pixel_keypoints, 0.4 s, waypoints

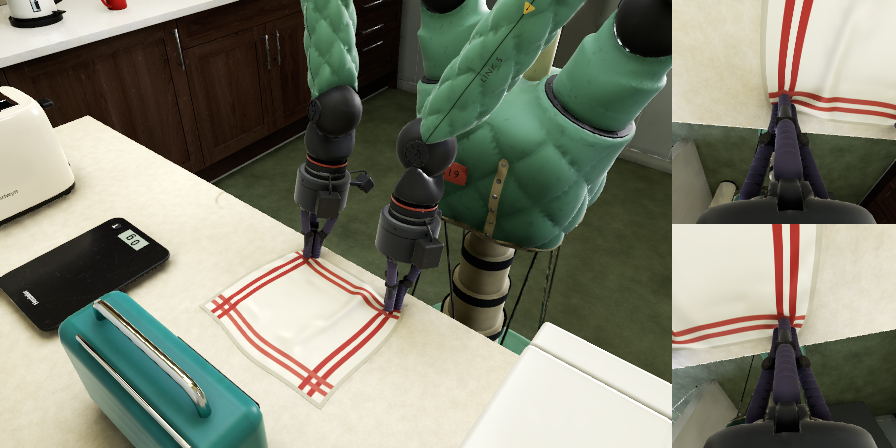R -41 44 849, -17 85 49, -93 -30 20, 4. L 84 116 755, -13 88 46, -99 -15 2, 4. Camera 576, -1 -78 -62

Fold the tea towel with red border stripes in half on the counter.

R483375435481485439464477441 L575439426551554432565557432
